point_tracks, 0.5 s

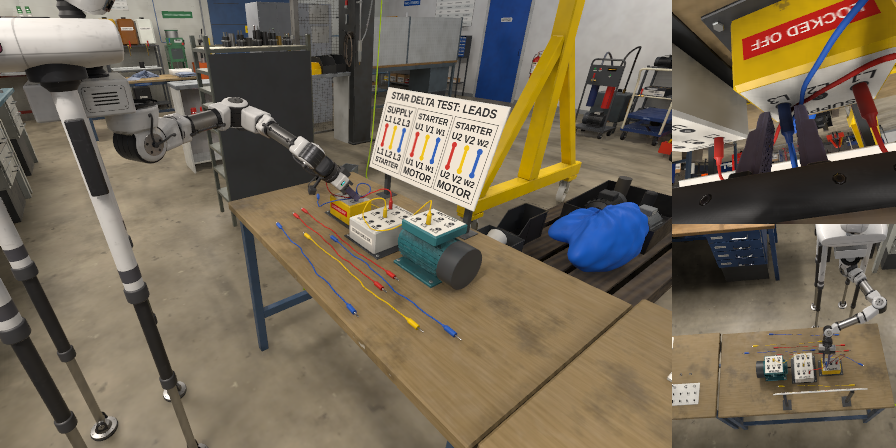R 63 -99 1261, 61 51 61, -45 -41 79, 21. Base. Camera 610, -1 -88 -47
0: (331.7, 174.4, 1.188)
1: (355.8, 196.8, 1.245)
2: (350.1, 192.6, 1.278)
base: (0.000, 0.000, 0.000)

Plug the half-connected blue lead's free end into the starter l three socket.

0: (323.4, 162.3, 1.158)
1: (348.6, 185.7, 1.214)
2: (342.9, 181.7, 1.247)
